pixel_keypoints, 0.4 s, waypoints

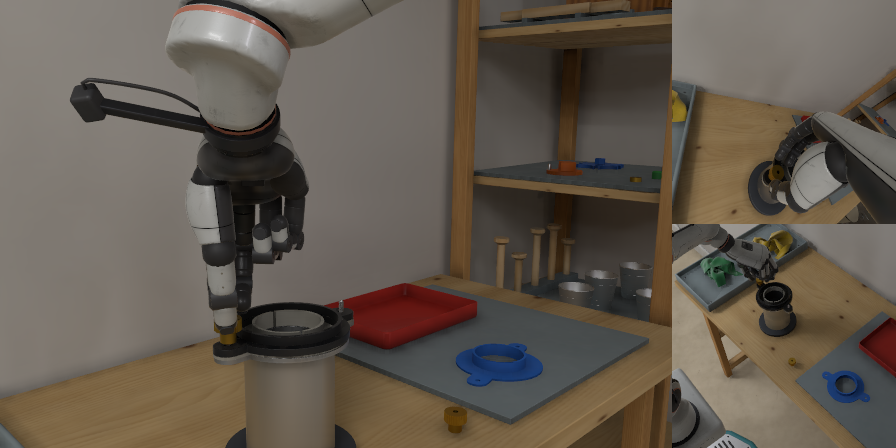R -109 80 680, -2 98 22, -7 -22 97, 34, tips 21 39 176, 34 94 178, 9 94 178, -14 57 93, -31 55 84. Base. Camera 404, 0 -98 -18

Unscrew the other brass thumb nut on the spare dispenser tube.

R384453503373638515410617491t500500500i499499500r500500499l500500500 B500500500
